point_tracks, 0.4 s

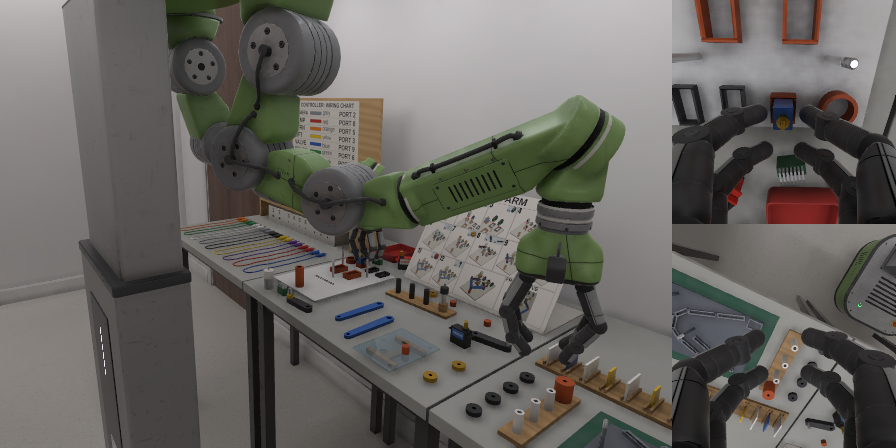R 262 149 574, -2 97 25, -90 -12 42, 30, tips 18 -23 146, 18 23 147, -18 23 147, -18 -23 147. L 91 100 1380, -2 97 25, -61 -21 77, 26, tips 18 20 146, 18 -22 146, -18 -17 146, -18 17 146. Base. Camera 480, 2 -97 -25
0: (558.0, 250.6, 0.544)
1: (566.8, 346.6, 0.564)
2: (523.4, 337.3, 0.585)
3: (0.018, -0.023, 0.146)
4: (0.018, 0.023, 0.147)
5: (-0.018, 0.023, 0.147)
6: (-0.018, -0.023, 0.147)
10: (366.7, 217.5, 1.350)
11: (360.4, 254.3, 1.398)
12: (370.4, 258.4, 1.362)
13: (0.018, 0.020, 0.146)
14: (0.018, -0.022, 0.146)
15: (-0.018, -0.017, 0.146)
16: (-0.018, 0.017, 0.146)
base: (0.000, 0.000, 0.000)

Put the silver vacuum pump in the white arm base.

0: (558.2, 250.8, 0.544)
1: (567.0, 346.8, 0.564)
2: (523.5, 337.5, 0.585)
10: (366.8, 214.5, 1.347)
11: (360.6, 251.6, 1.393)
12: (370.3, 255.4, 1.359)
14: (0.018, -0.020, 0.146)
15: (-0.018, -0.020, 0.147)
16: (-0.018, 0.020, 0.147)
